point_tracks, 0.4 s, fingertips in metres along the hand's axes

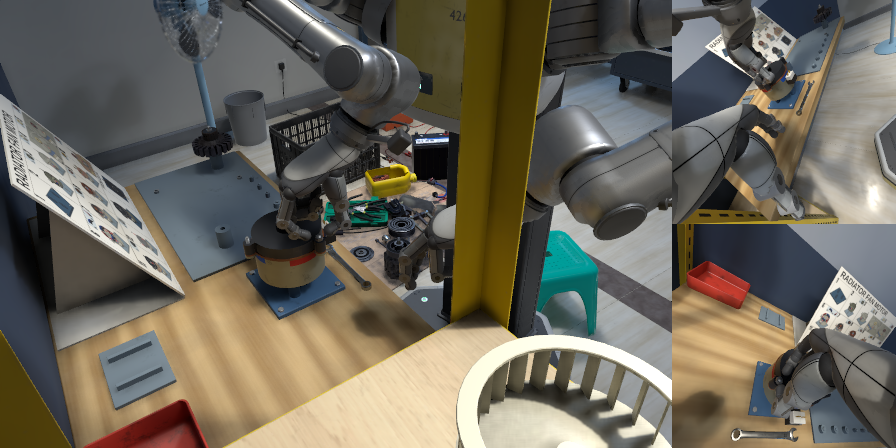R -25 16 774, 8 82 57, -98 18 -11, 7, tips 17 34 122, 18 69 124, 7 47 80, -11 44 71. L 163 75 727, 9 82 57, 97 5 -22, 104, tips 9 10 133, 26 -112 134, 7 -112 135, -11 -43 71. Base. Camera 553, -8 -82 -56
0: (307.7, 159.7, 0.706)
1: (326.5, 232.4, 0.775)
2: (307.8, 235.8, 0.772)
3 thumb: (0.017, 0.034, 0.122)
4 index: (0.018, 0.069, 0.124)
5 middle: (0.007, 0.047, 0.080)
6 ring: (-0.011, 0.044, 0.071)
10: (460.9, 203.7, 0.659)
11: (504.9, 282.2, 0.713)
12: (410.5, 275.5, 0.741)
13 thumb: (0.009, 0.010, 0.133)
14 index: (0.026, -0.112, 0.134)
15 middle: (0.007, -0.112, 0.135)
16 ring: (-0.011, -0.043, 0.071)
base: (0.000, 0.000, 0.000)

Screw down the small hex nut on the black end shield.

0: (308.1, 160.8, 0.705)
1: (325.8, 232.3, 0.778)
2: (308.9, 238.5, 0.769)
3 thumb: (0.017, 0.035, 0.122)
4 index: (0.018, 0.067, 0.124)
6 ring: (-0.011, 0.044, 0.072)
10: (461.4, 204.5, 0.658)
11: (505.1, 283.0, 0.713)
12: (411.1, 276.2, 0.740)
13 thumb: (0.008, 0.010, 0.133)
15 middle: (0.007, -0.113, 0.135)
